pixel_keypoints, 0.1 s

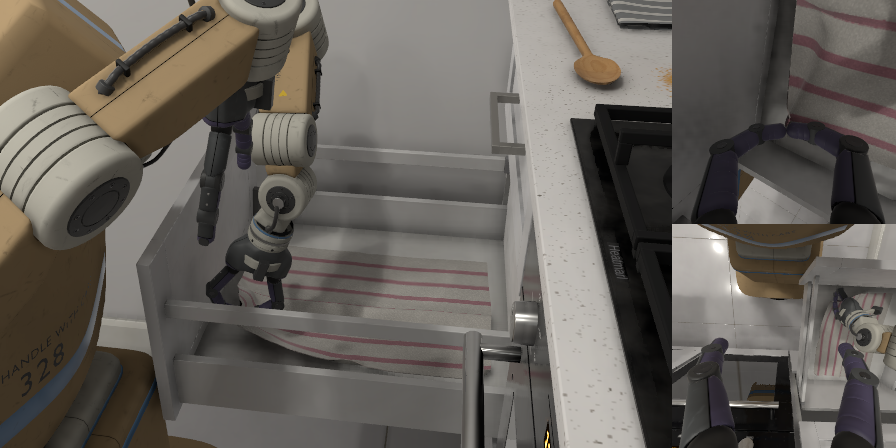R -113 -34 804, -11 82 56, 15 -54 83, 126, tips 0 -74 146, 0 74 147. L -150 138 1157, -37 78 50, 92 23 31, 0, tips 0 11 130, 0 -5 129. Camera 1245, 0 -84 -55

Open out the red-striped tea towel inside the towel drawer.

R395289500 L423548499404641499392637499t500494497i500507497
